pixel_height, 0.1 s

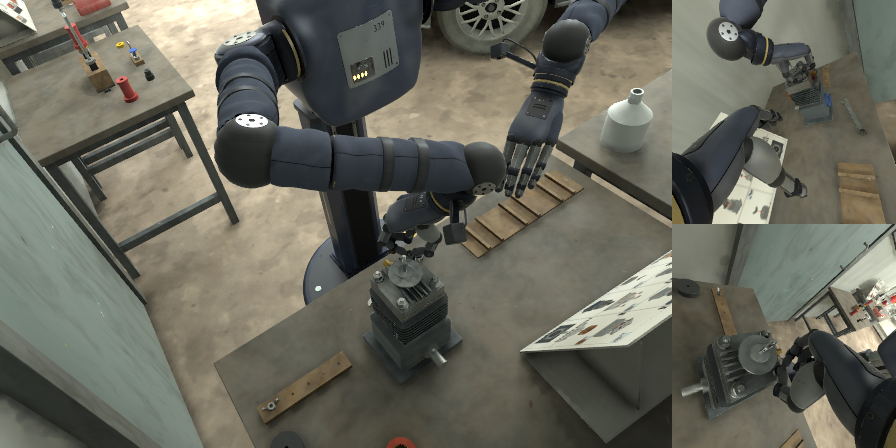R 16 687 532, 0 100 -1, -96 0 28, 3, tips 18 34 106, 18 58 109, 7 45 69, -10 41 62, -22 41 56. L 215 647 667, -14 98 -13, 49 18 85, 96, tips 15 14 122, 21 -109 123, 4 -109 124, -13 -109 121, -28 -107 100. Base. Camera 894, -12 74 66, 99 16 0

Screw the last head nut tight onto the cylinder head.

R408254206500500500505t499497499i501504499m500500499r500500500l500500500 L512169248t500500500i500500500r500500500l500500499 B500500500
